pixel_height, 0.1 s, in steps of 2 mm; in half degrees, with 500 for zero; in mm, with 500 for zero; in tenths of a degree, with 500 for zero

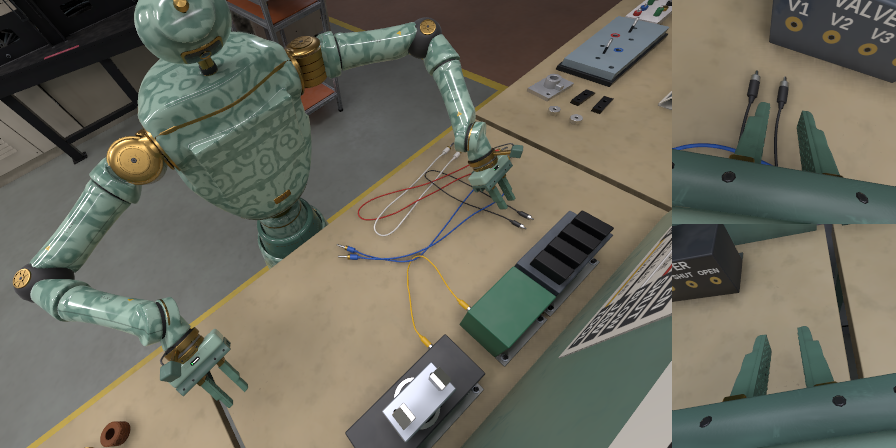R -316 644 48, 55 64 -53, -70 0 -72, 28. L 353 723 508, 47 73 -49, -72 0 -69, 28. Base. Camera 1596, -14 82 55, 99 17 0

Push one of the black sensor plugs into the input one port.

R234391476 L507202434500499500500
